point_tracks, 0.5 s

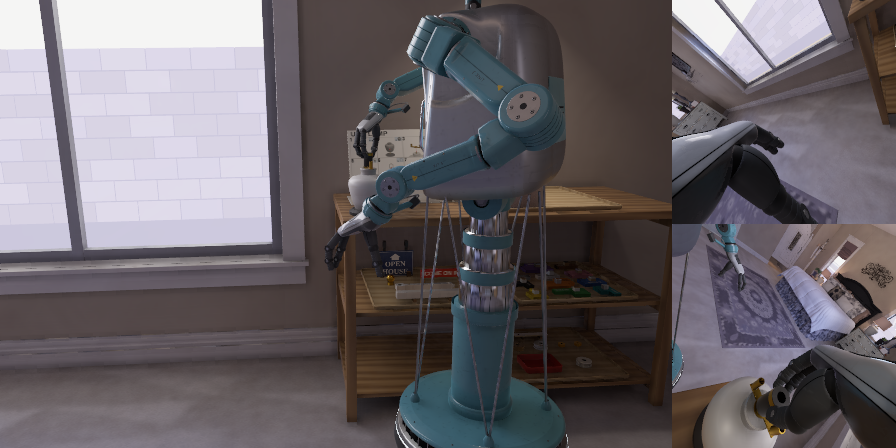R 106 -232 1727, 2 97 23, -77 16 -62, 22, tips 15 28 124, 24 64 126, 7 64 125. L 45 96 1159, 2 98 22, 84 11 -53, 96, tips 15 12 123, 21 -106 124, 4 -106 125. Base. Camera 1097, -2 -98 -22
0: (367.0, 115.8, 1.700)
1: (371.7, 152.4, 1.740)
2: (362.5, 153.3, 1.715)
3: (0.015, 0.028, 0.124)
4: (0.024, 0.064, 0.126)
5: (0.007, 0.064, 0.125)
10: (354.7, 213.3, 1.133)
11: (378.4, 270.3, 1.129)
12: (333.2, 262.6, 1.190)
13: (0.015, 0.012, 0.123)
14: (0.021, -0.106, 0.124)
15: (0.004, -0.106, 0.125)
base: (0.000, 0.000, 0.000)

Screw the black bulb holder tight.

0: (366.4, 116.1, 1.701)
1: (370.7, 153.0, 1.729)
2: (362.8, 153.3, 1.726)
3: (0.016, 0.043, 0.120)
4: (0.023, 0.057, 0.124)
5: (0.006, 0.058, 0.123)
10: (354.6, 213.5, 1.133)
11: (378.2, 270.5, 1.129)
12: (333.1, 262.7, 1.190)
